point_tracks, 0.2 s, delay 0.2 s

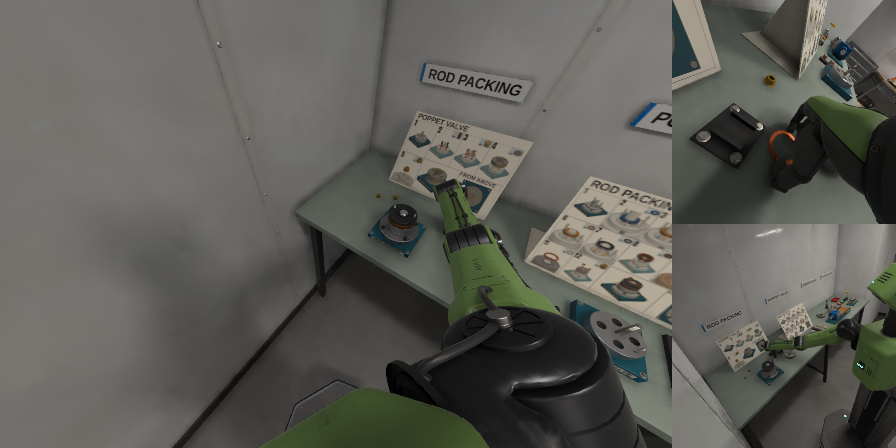R 448 61 816, 0 66 75, 84 40 -36, 30, tips 15 16 108, 16 77 109, 6 44 68, -10 41 61. Base. Head -26 49. Camera 651, 0 -66 -75
0: (472.9, 217.5, 0.726)
1: (450.8, 236.9, 0.825)
2: (465.0, 242.8, 0.807)
3: (0.015, 0.016, 0.108)
4: (0.016, 0.077, 0.109)
5: (0.006, 0.044, 0.068)
6: (-0.010, 0.041, 0.061)
base: (0.000, 0.000, 0.000)
head: (-0.451, 0.849)

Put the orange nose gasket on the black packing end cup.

0: (473.8, 216.2, 0.722)
1: (453.7, 236.8, 0.818)
2: (463.5, 241.1, 0.805)
3: (0.015, 0.020, 0.107)
4: (0.016, 0.074, 0.108)
5: (0.006, 0.044, 0.066)
6: (-0.010, 0.042, 0.060)
